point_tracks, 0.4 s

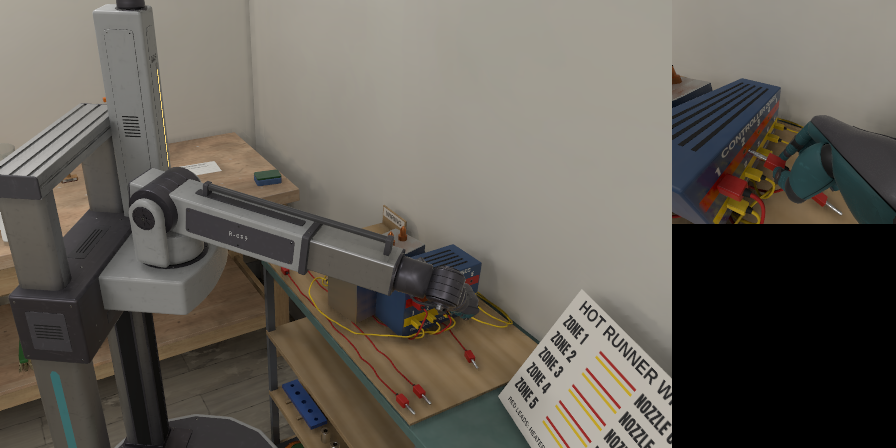R 254 200 1560, -27 55 79, 86 -23 46, 0, tips 15 40 120, 16 64 122, 7 32 71, -8 29 64, -17 31 57. Base. Camera 1884, 1 -88 -48
0: (465.9, 284.1, 1.465)
1: (440.6, 309.9, 1.555)
2: (447.3, 307.5, 1.564)
3: (0.015, 0.040, 0.120)
4: (0.016, 0.064, 0.122)
5: (0.007, 0.032, 0.071)
6: (-0.008, 0.029, 0.064)
7: (-0.017, 0.031, 0.057)
base: (0.000, 0.000, 0.000)

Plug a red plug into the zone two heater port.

0: (461.1, 278.1, 1.470)
1: (438.7, 308.1, 1.555)
2: (445.5, 305.6, 1.564)
3: (0.022, 0.076, 0.096)
4: (0.024, 0.022, 0.101)
5: (0.007, 0.032, 0.070)
6: (-0.008, 0.029, 0.063)
7: (-0.017, 0.031, 0.058)
